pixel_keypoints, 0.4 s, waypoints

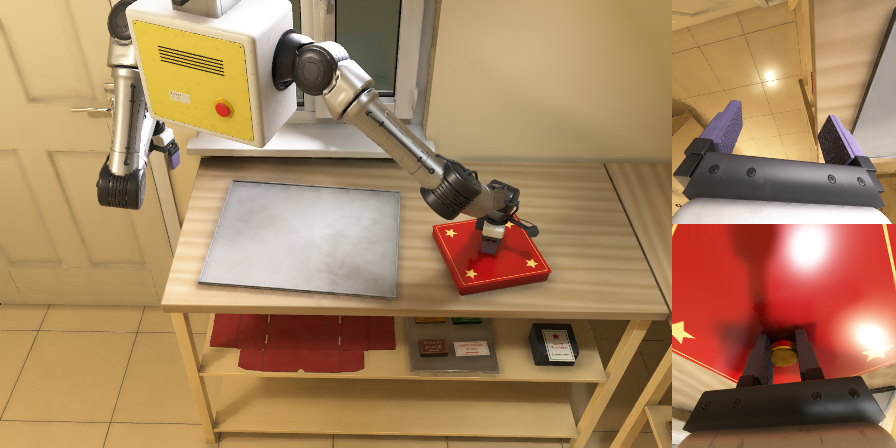R 421 56 1779, 0 72 69, -29 66 -69, 29. L -515 -191 1899, 0 72 69, 92 28 -29, 94. Base. Camera 1319, 0 -72 -69

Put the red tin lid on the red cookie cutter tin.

R659484502653524501650539504 L316350500 B500500500
